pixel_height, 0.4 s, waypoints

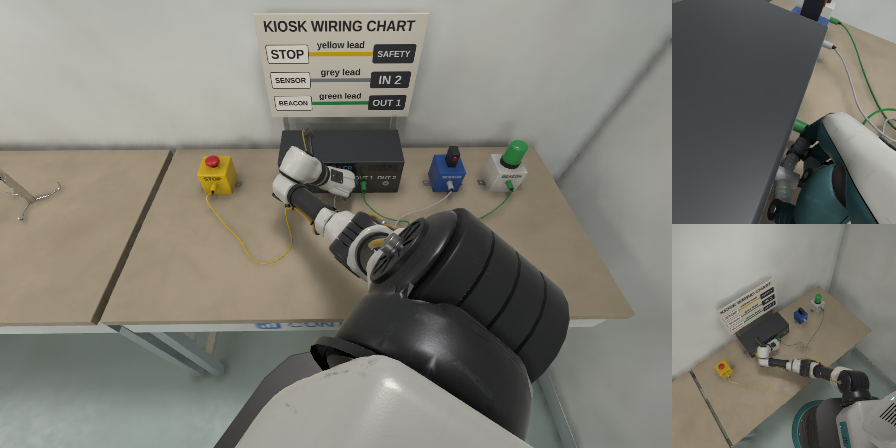R 15 693 648, 0 94 35, 100 0 1, 1, tips 18 36 106, 18 59 108, 6 45 63, -10 43 56, -22 42 50. Base. Head -57 53. Camera 727, 0 80 60, 100 0 0

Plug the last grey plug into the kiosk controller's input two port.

R340189034500500500508t500492500i499508500m500500501r500499500l500500500 B500500500
